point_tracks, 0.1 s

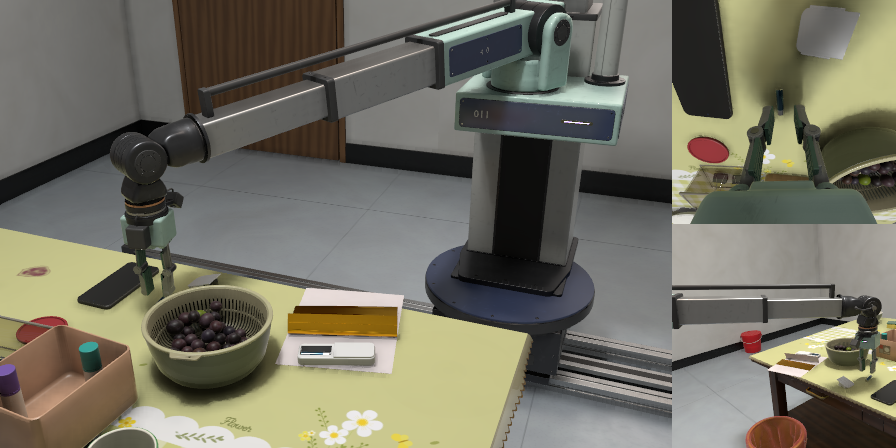R -302 104 1203, 3 91 42, 97 7 -22, 26. Camera 637, -2 -91 -42
0: (147.0, 219.7, 1.153)
1: (144.2, 283.2, 1.208)
2: (169.2, 285.6, 1.198)

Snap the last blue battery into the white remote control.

0: (146.7, 225.3, 1.160)
1: (143.9, 288.1, 1.215)
2: (168.7, 290.6, 1.205)
